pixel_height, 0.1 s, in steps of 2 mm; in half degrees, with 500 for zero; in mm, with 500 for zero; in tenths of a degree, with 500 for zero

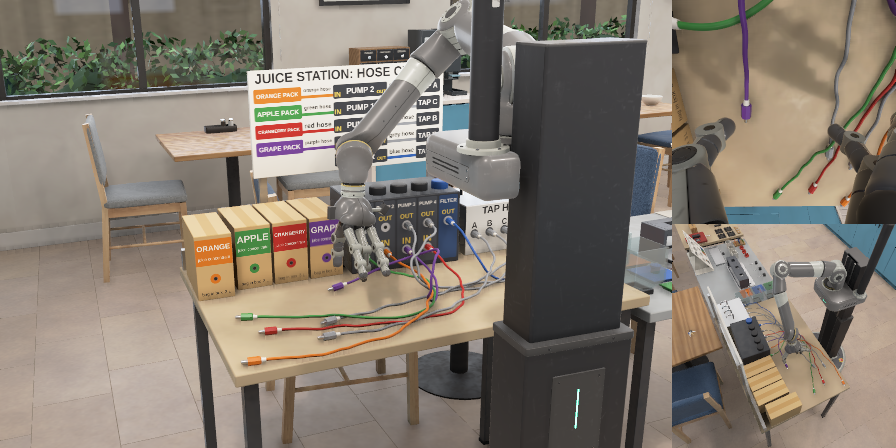R 22 621 1708, -5 99 -11, 43 -7 -90, 119, tips 0 -75 176, 30 125 157, 0 68 178, -30 124 157. Base. Camera 1508, -1 29 96, 100 2 0

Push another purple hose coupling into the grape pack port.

R346263443502497504484t500506500i500500500m500488500r500500500 B500500500
